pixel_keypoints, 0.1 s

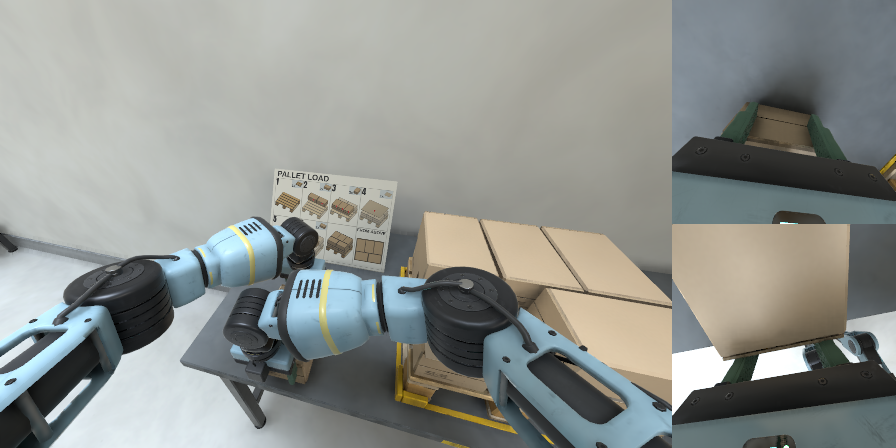R -131 317 509, 1 80 60, 98 12 -18, 71. L -86 191 676, 0 78 62, 98 14 -17, 70. Base. Camera 615, 0 -80 -60

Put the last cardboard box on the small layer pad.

R432666505423703504460715509 L465556480483605482455596480
